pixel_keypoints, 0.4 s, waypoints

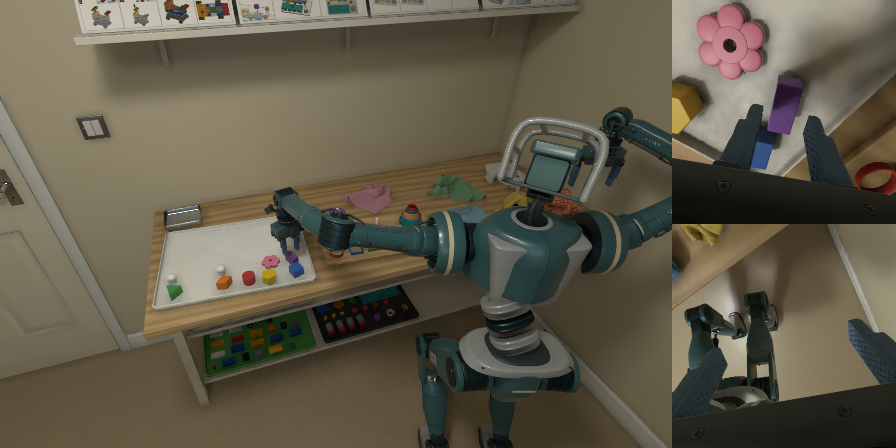R 821 -136 1227, 1 81 59, 100 0 -1, 110. L -157 87 1322, 2 81 58, 77 -38 51, 38. Base. Camera 909, -1 -81 -59

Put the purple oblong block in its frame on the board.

R766385500 L451506517461542515447552516 B500500500
